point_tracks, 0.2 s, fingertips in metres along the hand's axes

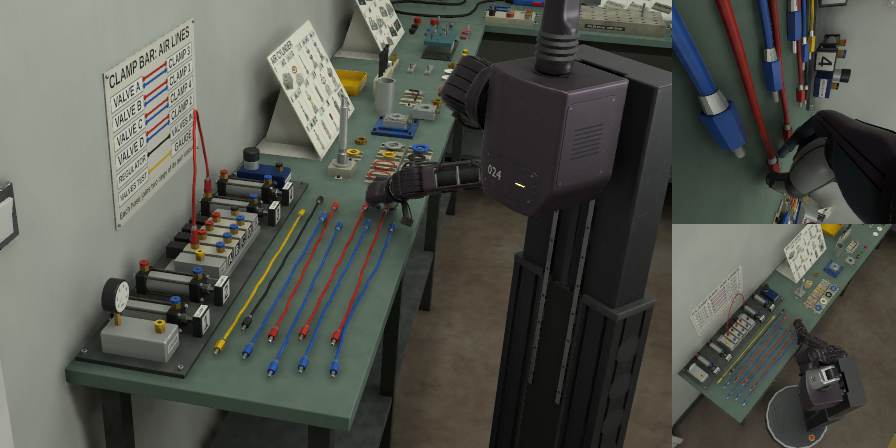R 114 -41 2131, 23 29 93, -95 -15 29, 10, tips 12 23 104, 13 55 105, 5 36 62, -8 34 55, -18 33 49. Base. Camera 924, 3 -89 -45
0: (373.6, 188.9, 2.020)
1: (389.8, 206.6, 2.127)
2: (377.4, 204.7, 2.135)
3 thumb: (0.012, 0.023, 0.104)
4 index: (0.013, 0.055, 0.105)
5 middle: (0.005, 0.036, 0.062)
6 ring: (-0.008, 0.034, 0.055)
7 little: (-0.018, 0.033, 0.049)
base: (0.000, 0.000, 0.000)

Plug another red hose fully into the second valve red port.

0: (373.5, 190.7, 2.022)
1: (389.7, 208.4, 2.128)
2: (377.3, 206.5, 2.137)
3 thumb: (0.013, 0.024, 0.105)
